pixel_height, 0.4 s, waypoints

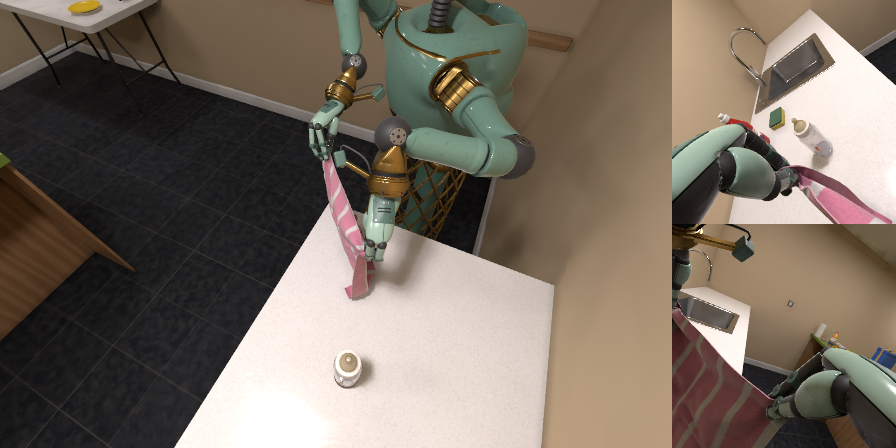R -24 475 516, 1 88 -48, -75 -31 -58, 0, tips 12 35 106, 19 41 105, 3 41 107. L 59 478 276, -7 100 0, 1 0 100, 0, tips 17 -44 102, 14 -51 107, 4 -38 102. Camera 714, 0 82 57, 100 0 0

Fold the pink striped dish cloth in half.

R327152246500500499500t503526490i496484492m501490495 L369247244498493497501t499490495i502520493m500500500
